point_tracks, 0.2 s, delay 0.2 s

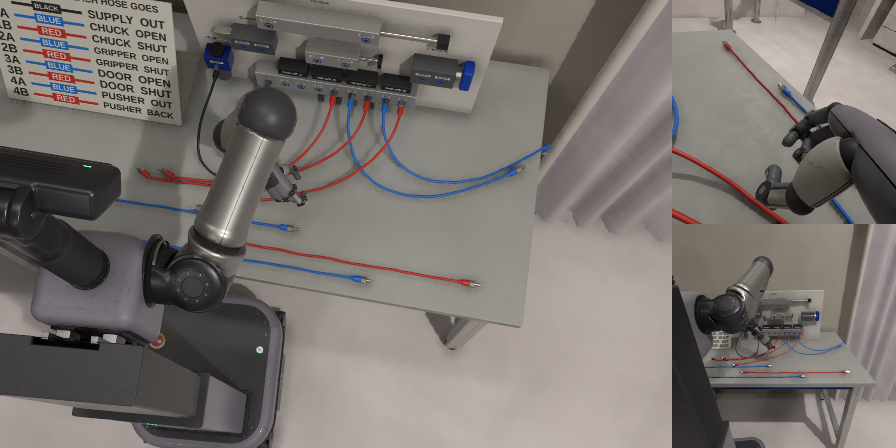R -71 -80 1501, 52 3 85, 31 92 -22, 14, tips 14 21 90, 14 58 91, 6 37 62, -9 34 55. Base. Camera 2281, -2 -30 -95
0: (266.9, 180.5, 1.399)
1: (298.9, 177.6, 1.505)
2: (303.7, 192.2, 1.497)
3: (0.014, 0.021, 0.090)
4: (0.014, 0.058, 0.091)
5: (0.006, 0.037, 0.062)
6: (-0.009, 0.034, 0.055)
base: (0.000, 0.000, 0.000)

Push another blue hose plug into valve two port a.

0: (236.8, 200.7, 1.435)
1: (276.4, 206.1, 1.533)
2: (276.5, 220.9, 1.524)
4: (0.014, 0.057, 0.091)
